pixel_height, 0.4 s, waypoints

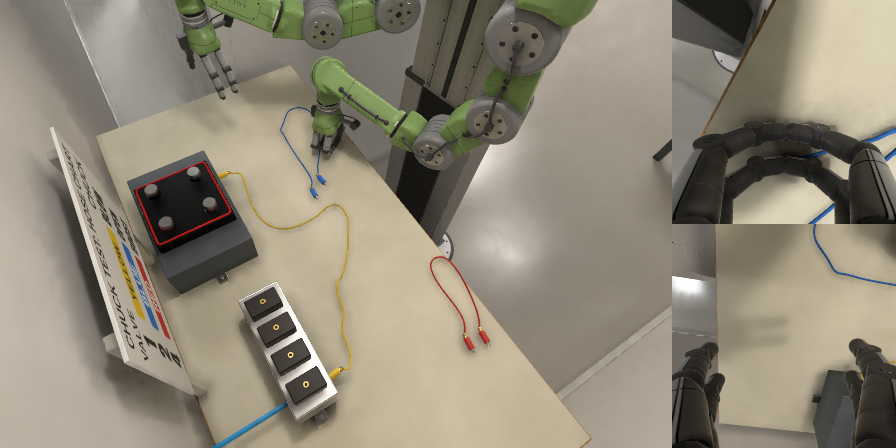R -311 709 861, 0 100 0, 65 0 -76, 126, tips 18 -74 147, 18 74 147, -18 74 147, -18 -74 147. L -9 895 788, 0 100 0, -45 0 -90, 0, tips 18 8 130, 18 -4 130, -18 -4 131, -18 6 131. Base. Camera 895, 1 86 51, 100 -1 0

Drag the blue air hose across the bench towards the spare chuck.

R211075186500500500500 L329144000500521500500t500497498i500505497m500506497r500493497 B500500500
